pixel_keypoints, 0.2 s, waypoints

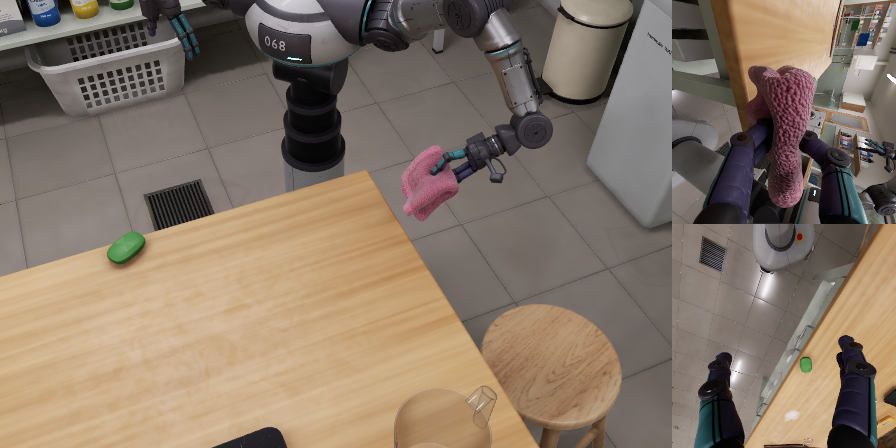R -271 -302 1199, 0 66 75, 79 47 -41, 83, tips 0 -50 96, 8 49 97, -8 49 97. L 178 -85 1249, -87 45 18, -42 -52 -74, 6, tips 0 12 97, 8 -5 98, -8 -5 98. Camera 1784, 0 -66 -75

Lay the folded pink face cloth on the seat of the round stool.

R323135500 L685382463621431491627441486t500484493i500512494m500512494
